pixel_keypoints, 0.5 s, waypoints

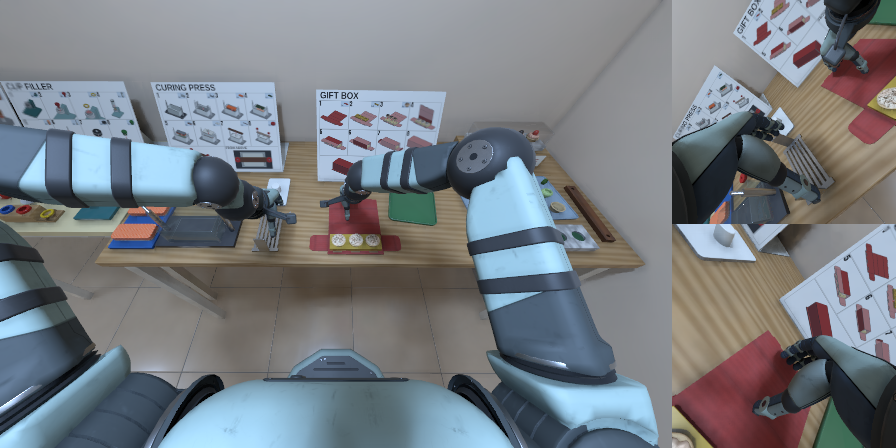R 31 -52 728, 1 63 77, -10 -77 63, 66, tips 13 0 105, 18 79 105, 3 79 105, -11 78 102. L -152 -17 570, 0 58 82, -1 82 -58, 81, tips 13 10 103, 18 -89 104, 3 -90 105, -11 -90 102. Base. Head 0 54. Camera 606, 0 -58 -81

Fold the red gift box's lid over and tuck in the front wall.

R496419576496473571495450560t500500500i500500500m500500500r500500500 L427437502436513501443466501 B500500500
